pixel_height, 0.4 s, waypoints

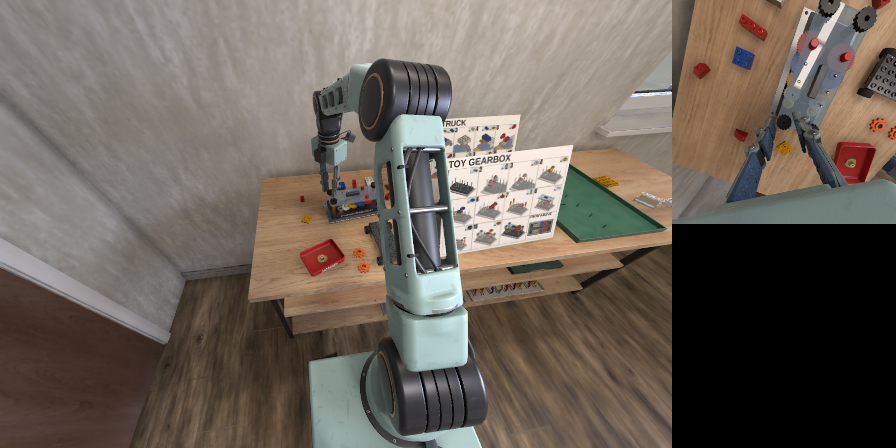R -21 505 627, 0 100 0, 76 0 -65, 32. Base. Head -8 48. Camera 605, 0 74 67, 100 0 0

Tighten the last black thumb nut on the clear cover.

R329187100500500500477 E501499
